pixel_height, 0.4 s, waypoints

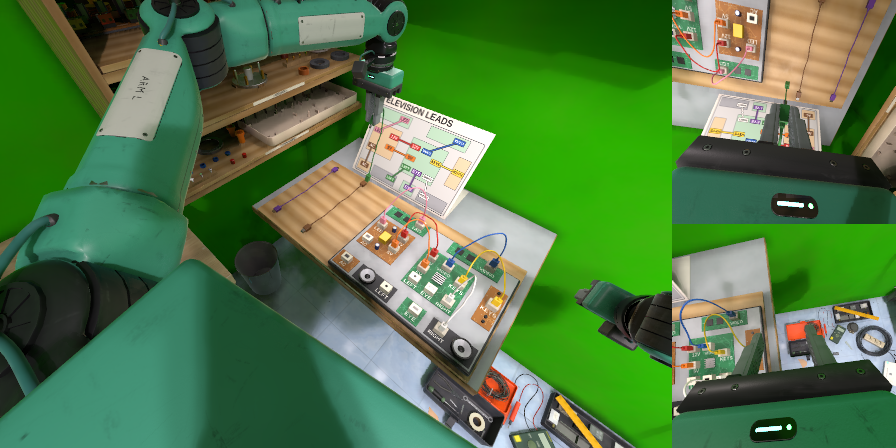R 471 456 191, 43 77 47, 74 0 -68, 55. L 95 352 656, 0 100 1, -73 0 68, 13. Base. Head 32 50. Camera 703, 0 77 64, 100 0 0

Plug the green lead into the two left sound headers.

R540285247500500499500 L390091452498499502487 B501499500 E500500
